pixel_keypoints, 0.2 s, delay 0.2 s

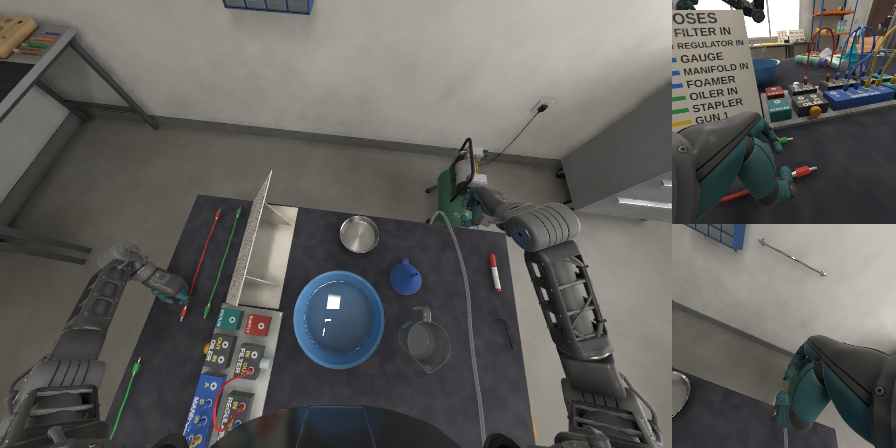R 348 -31 619, -16 32 93, 24 -90 35, 12, tips 17 28 107, 17 66 107, 7 44 74, -10 41 66. L -535 267 759, -5 78 63, -100 -9 3, 11, tips 17 -29 106, 17 -66 107, 6 -43 74, -10 -40 66. Base. Head 0 69. Camera 855, 0 -36 -93

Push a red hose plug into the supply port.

R660453500624488502624476498t500500500i500500500m500500500r500500499 L328586508340618507346620507t500501501i500500500m500500500r500500500 B500500500
